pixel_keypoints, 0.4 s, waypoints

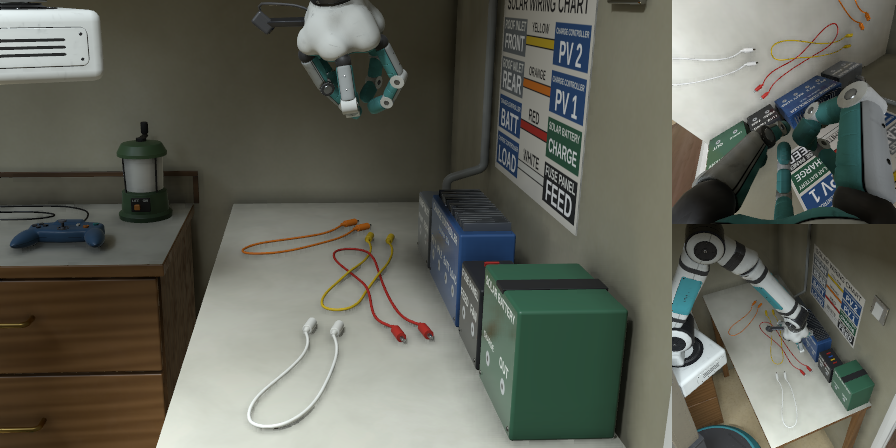R 24 -146 980, 18 76 63, 94 -33 13, 17, tips 0 0 146, 26 -8 108, 15 20 138, -14 20 138, -25 -8 109. Base. Camera 456, 0 -96 -28

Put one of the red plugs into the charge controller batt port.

R497250508495397489530383491t500501500i500500500m505507508r495507508l501500500 B500500500
